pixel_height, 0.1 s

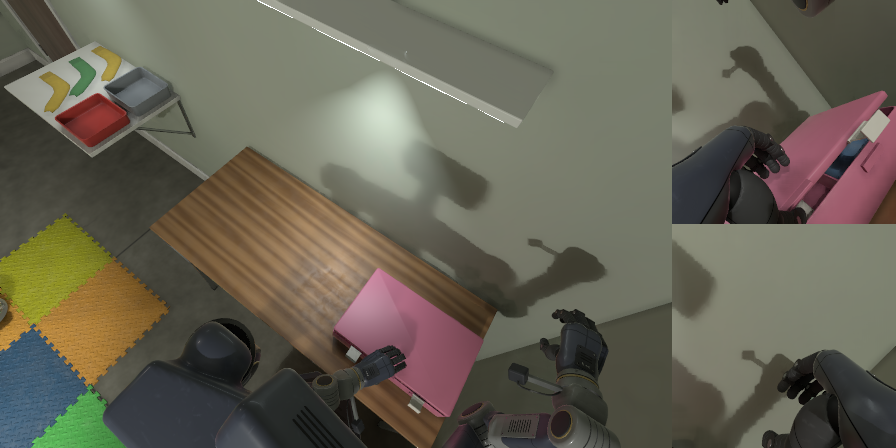R 492 684 146, 26 86 44, 44 -51 74, 44, tips 15 17 124, 21 76 125, 4 77 125, -13 77 122, -27 79 109. L 226 1052 110, 52 82 23, -75 57 -34, 49, tips 15 -16 124, 21 -79 125, 4 -80 125, -13 -80 122, -27 -82 109. Base. Camera 1161, 5 87 49, 100 -6 0

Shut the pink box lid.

R552329477500500500501t500500500i500500500m500500500r500500500l500500500 L390369103500500500498t499499500i500500500r500500500l500500500 B500500500
